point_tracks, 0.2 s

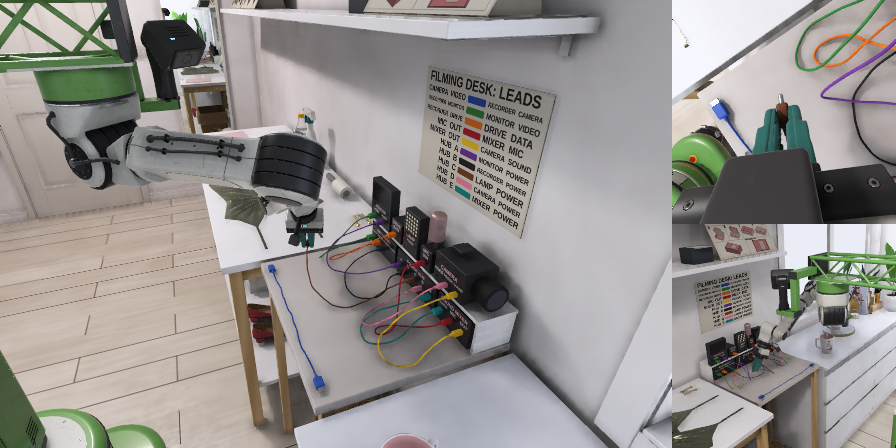R -78 48 1113, 2 59 81, 100 1 -3, 11. Base. Camera 1492, -1 -88 -48
0: (303.3, 213.9, 1.016)
1: (301.3, 240.3, 1.113)
2: (312.4, 240.4, 1.112)
base: (0.000, 0.000, 0.000)

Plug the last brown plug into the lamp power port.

0: (311.4, 211.0, 1.002)
1: (313.2, 237.9, 1.099)
2: (320.4, 238.5, 1.096)
